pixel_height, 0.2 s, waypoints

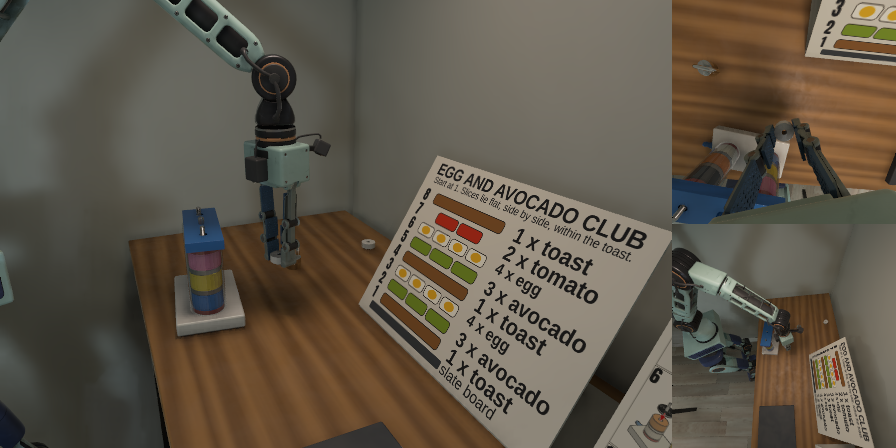R -93 330 788, 0 100 0, 71 0 -70, 30. Base. Camera 452, 0 34 94, 100 -1 0

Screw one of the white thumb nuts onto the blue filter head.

R261226158500469501488
